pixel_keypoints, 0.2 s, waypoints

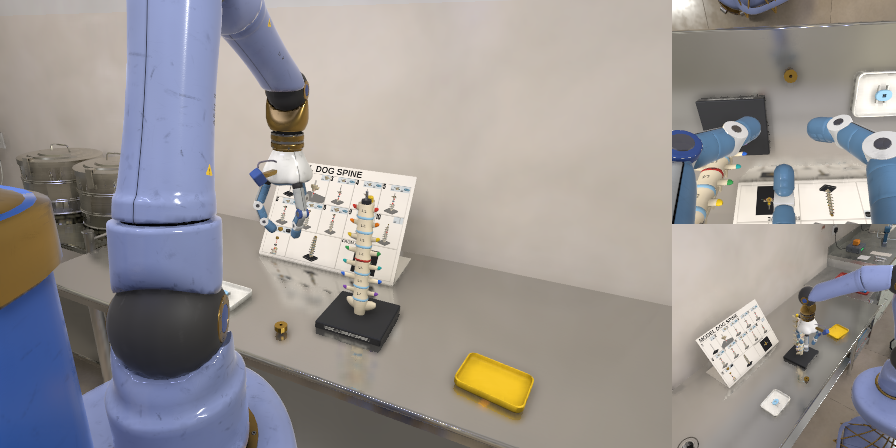R -93 3 788, -4 93 35, -55 -32 78, 43, tips 0 -30 147, 25 15 146, -26 15 147. Base. Camera 525, 4 -94 -35

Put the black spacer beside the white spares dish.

R456385492464487487449471496t500500500i500500500m499500500
